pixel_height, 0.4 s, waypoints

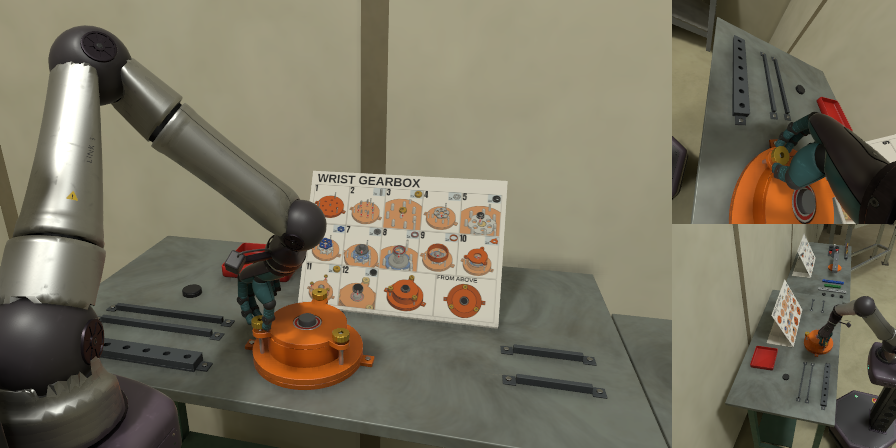R -143 495 808, 0 100 0, -66 0 75, 21, tips 14 27 124, 24 63 125, 6 63 124, -10 43 56, -22 42 51. Base. Camera 586, -1 36 93, 100 1 0

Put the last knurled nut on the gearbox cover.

R258319091500595500499t500499500i500501500m500502500r500500500l501499500 B500500500
